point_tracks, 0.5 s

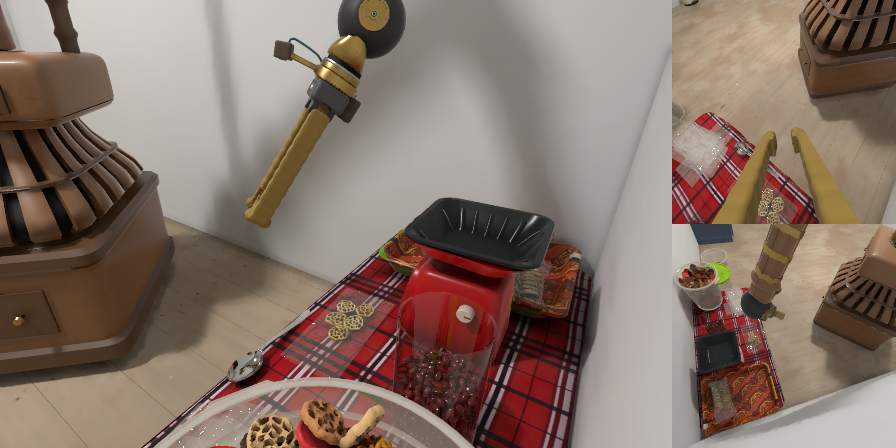R -121 -28 609, -54 80 26, -17 -41 90, 30. Camera 426, -1 -90 -43
0: (298.1, 142.6, 0.578)
1: (260.3, 211.9, 0.587)
2: (260.6, 200.6, 0.632)

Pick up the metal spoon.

0: (313.9, 201.3, 0.609)
1: (281.0, 269.4, 0.569)
2: (263.6, 258.3, 0.604)
